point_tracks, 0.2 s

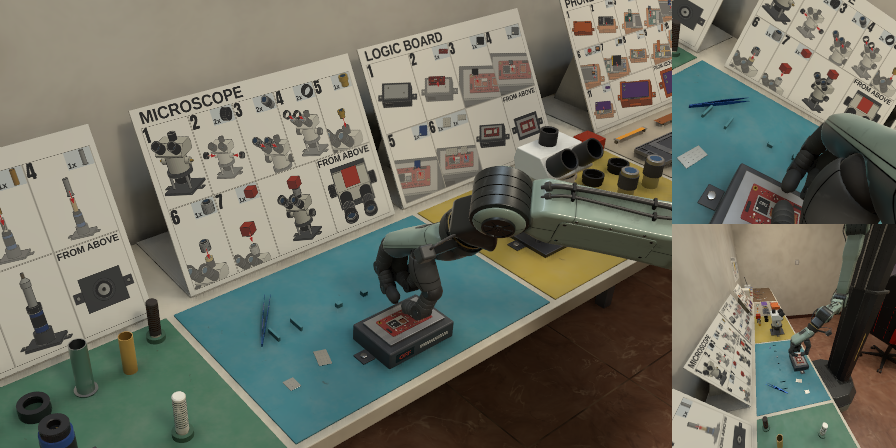R 94 120 1183, -10 87 49, -53 -46 72, 2, tips 22 41 129, 24 72 130, 8 52 89, -13 48 80. Camera 790, 1 -85 -53
0: (413.0, 234.6, 1.125)
1: (405.3, 310.9, 1.175)
2: (396.4, 302.8, 1.191)
3: (0.022, 0.041, 0.129)
4: (0.024, 0.072, 0.130)
5: (0.008, 0.052, 0.089)
6: (-0.013, 0.048, 0.080)

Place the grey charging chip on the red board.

0: (412.9, 224.6, 1.130)
1: (404.0, 300.9, 1.180)
2: (396.5, 292.3, 1.197)
3: (0.022, 0.040, 0.129)
